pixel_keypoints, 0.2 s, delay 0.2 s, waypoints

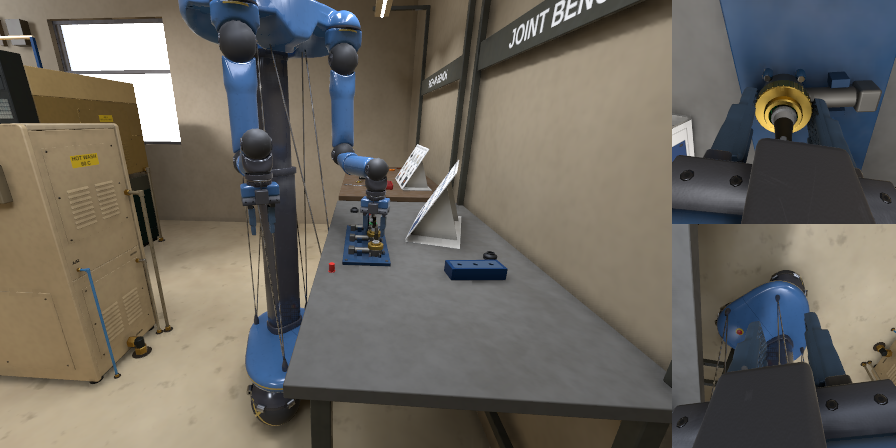R -199 13 841, 0 95 31, -94 10 -32, 38. L 137 28 1110, 0 95 31, -95 -10 30, 49. Base. Camera 424, 0 -95 -31

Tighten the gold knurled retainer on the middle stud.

R423441500 L538462499534507514540515486 B500500500
